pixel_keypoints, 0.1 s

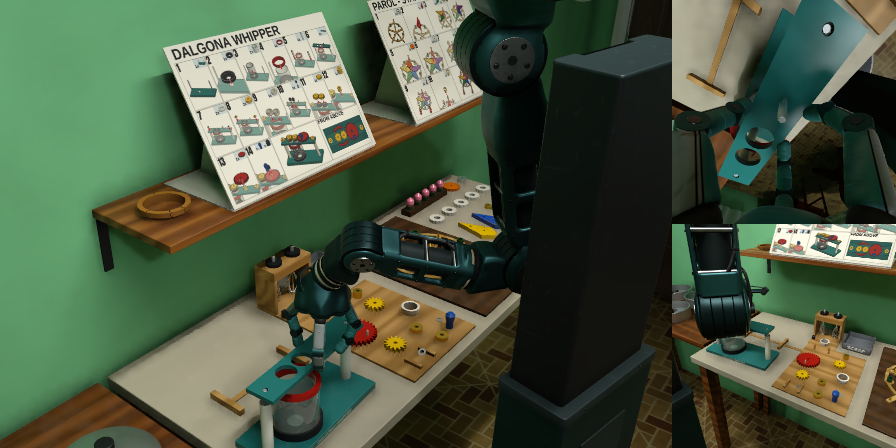R -25 219 1229, -3 89 46, 82 29 -50, 61, tips 0 -50 152, 29 17 151, -29 17 151. Base. Camera 1698, 0 -89 -45

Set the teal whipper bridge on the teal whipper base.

R486604502469681499500702505t500524495i482489492m516490493 B500500500
